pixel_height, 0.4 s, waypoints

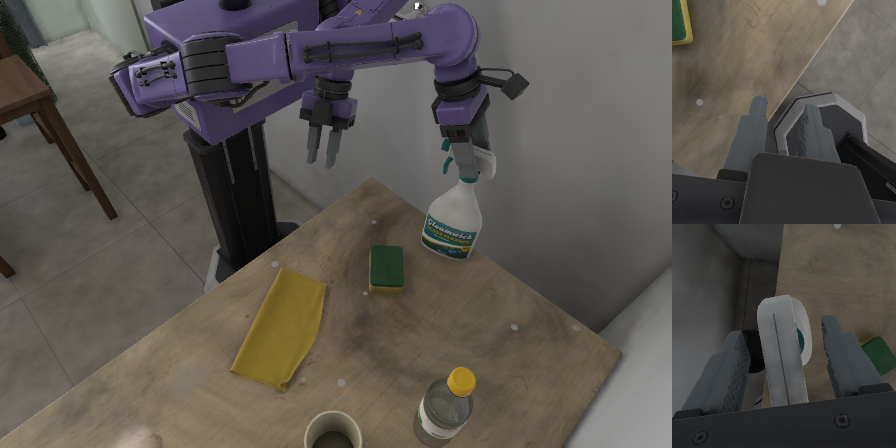R 239 503 558, 37 91 -20, -48 0 -88, 58. L -22 589 649, -15 91 -39, -94 0 35, 28. Camera 755, 1 77 63, 100 -1 0

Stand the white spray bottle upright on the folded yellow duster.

R474161246500500500500 L320158166500500500500
